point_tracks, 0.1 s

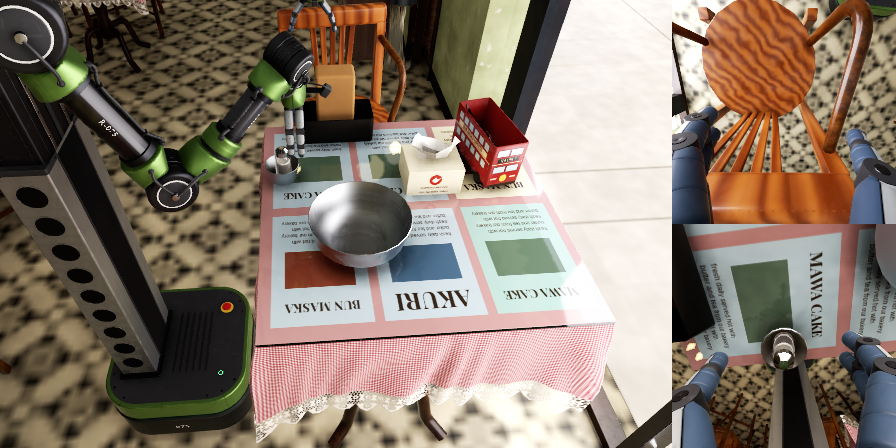R -94 -213 1140, 1 70 72, 6 72 -69, 117, tips 0 -68 146, 12 66 147, -12 66 147. L -79 -670 1652, 0 69 72, -100 5 -5, 126, tips 0 75 145, 12 -74 147, -12 -74 147. Camera 813, 0 -69 -72
0: (291.4, 86.3, 1.054)
1: (294.9, 115.8, 1.188)
2: (295.1, 150.1, 1.093)
3: (0.000, -0.068, 0.146)
4: (0.012, 0.066, 0.147)
5: (-0.012, 0.066, 0.147)
10: (310.5, -10.7, 1.565)
11: (290.1, 26.7, 1.648)
12: (333.1, 25.4, 1.656)
13: (0.000, 0.075, 0.145)
14: (0.012, -0.074, 0.147)
15: (-0.012, -0.074, 0.147)

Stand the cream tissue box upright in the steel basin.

0: (316.0, 80.3, 1.039)
1: (318.2, 109.7, 1.176)
2: (320.7, 146.3, 1.075)
3: (0.000, -0.075, 0.145)
4: (0.012, 0.074, 0.146)
5: (-0.012, 0.074, 0.146)
10: (310.6, -10.7, 1.565)
11: (290.2, 26.7, 1.648)
12: (333.2, 25.4, 1.656)
